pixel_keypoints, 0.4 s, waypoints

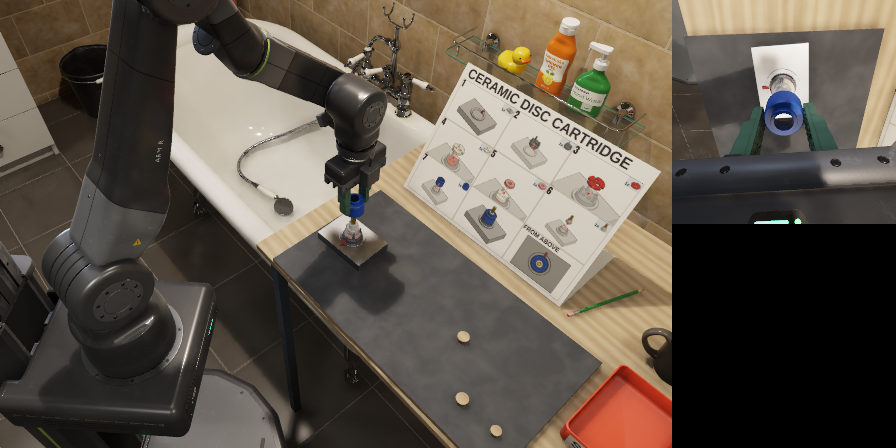R 35 -42 1058, 0 66 75, 72 -52 46, 40. Base. Camera 903, 0 -66 -75

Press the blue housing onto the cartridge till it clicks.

R518416526507493527525473522 B500500500
